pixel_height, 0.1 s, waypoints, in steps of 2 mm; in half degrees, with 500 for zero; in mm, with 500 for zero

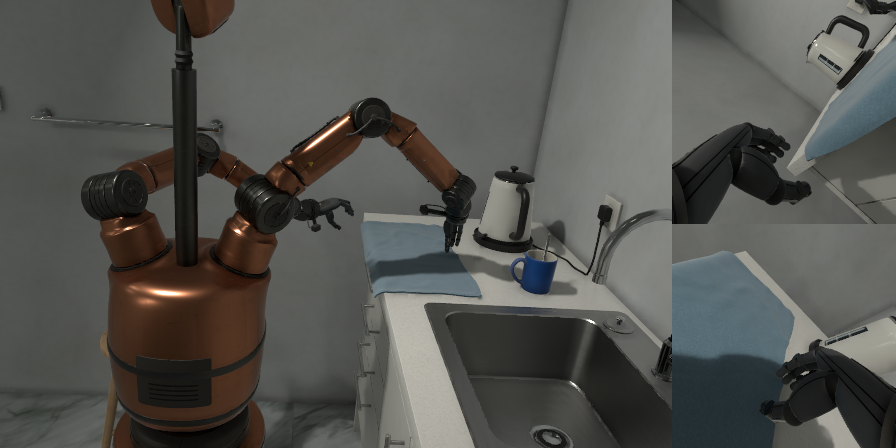R 363 627 1547, 0 100 -1, 28 1 96, 34, tips 13 16 105, 18 63 105, 4 63 106, -10 63 102. L 76 658 1776, 57 72 40, -59 70 -40, 46, tips 12 -10 105, 18 -69 106, 3 -69 105, -10 -69 102. Camera 1590, 3 35 93, 100 -7 0

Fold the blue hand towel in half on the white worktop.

R447238484500506499501t500500500i500501500m500500499r500500500 L345220464500501500499t500500500i500500500m500500500r500500500
